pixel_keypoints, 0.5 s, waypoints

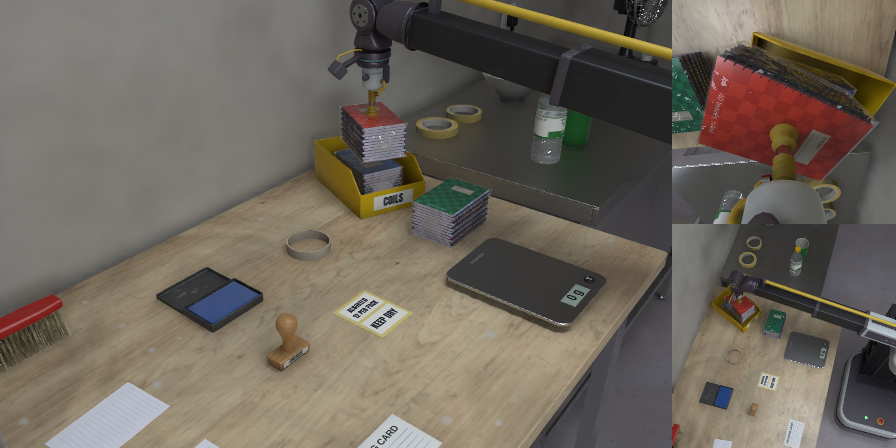R 71 -217 1287, 2 87 49, -83 -26 49, 0. Camera 636, -2 -87 -49

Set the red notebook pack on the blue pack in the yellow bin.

R531265549535352548526350546
